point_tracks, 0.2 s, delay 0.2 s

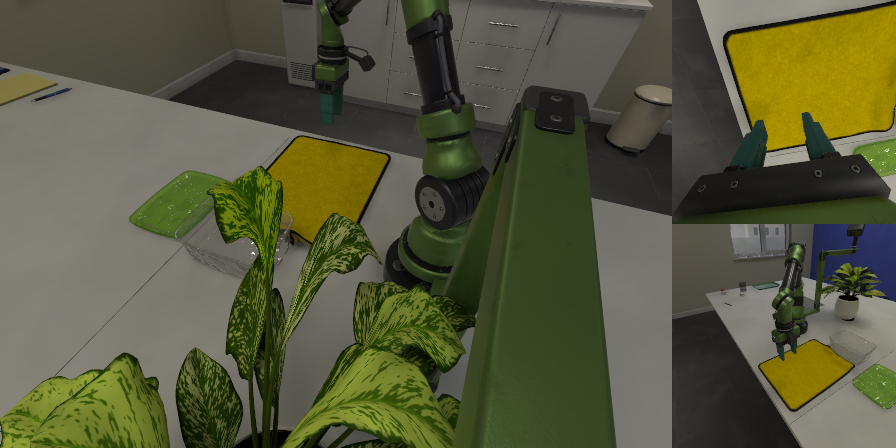R -10 -274 834, -2 76 65, -35 61 -71, 50. Camera 548, 0 -70 -71
0: (331.7, 61.3, 0.756)
1: (335.9, 107.9, 0.859)
2: (325.9, 118.4, 0.809)

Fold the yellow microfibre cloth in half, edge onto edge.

0: (331.7, 60.5, 0.761)
1: (335.9, 106.7, 0.865)
2: (325.4, 117.1, 0.816)
